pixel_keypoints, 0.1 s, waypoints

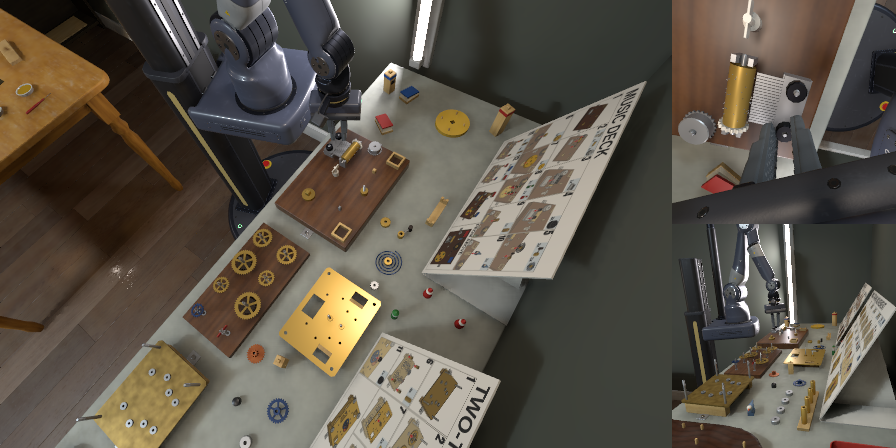R 6 -222 827, 7 43 90, -99 -4 10, 16. Base. Camera 720, -8 -42 -90

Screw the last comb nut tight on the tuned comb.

R499309500506369496499359506 B500500500
